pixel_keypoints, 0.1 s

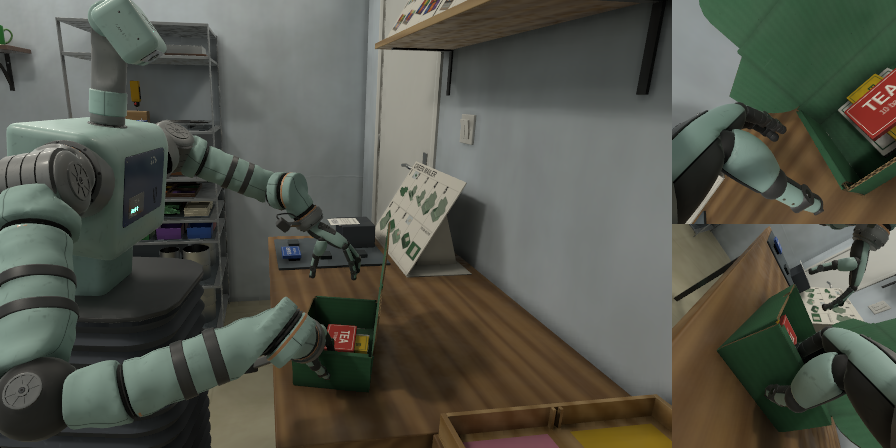R -16 243 768, 32 84 45, 11 -50 86, 7, tips 12 29 104, 17 49 105, 4 50 105. L -6 107 978, -1 96 26, -100 -2 4, 75, tips 12 5 105, 18 -83 105, 3 -83 105. Camera 1276, 2 -96 -27

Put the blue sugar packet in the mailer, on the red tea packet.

R465635500488720504491708496t500503499i500499500m500499500 L495482544472560541515561545t500500500i500500500m500500500
